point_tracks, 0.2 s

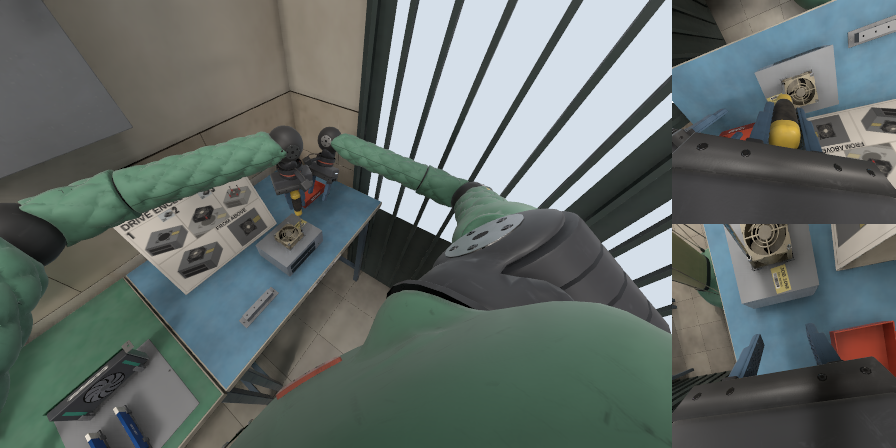R -72 -118 884, -25 84 48, -81 -45 37, 60. L -127 -67 722, 0 64 77, -92 30 -25, 29. Base. Head -38 50. Camera 770, 0 -64 -77
0: (323.5, 163.6, 0.827)
1: (324.7, 197.2, 0.870)
2: (308.9, 189.0, 0.899)
10: (289.9, 172.1, 0.630)
11: (288.3, 204.5, 0.716)
12: (302.9, 200.3, 0.728)
base: (0.000, 0.000, 0.000)
head: (-0.664, 0.872)

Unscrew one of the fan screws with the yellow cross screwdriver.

0: (323.5, 163.6, 0.827)
1: (324.7, 197.2, 0.870)
2: (308.8, 189.0, 0.899)
10: (290.4, 173.6, 0.631)
11: (293.5, 205.0, 0.720)
12: (298.6, 202.0, 0.728)
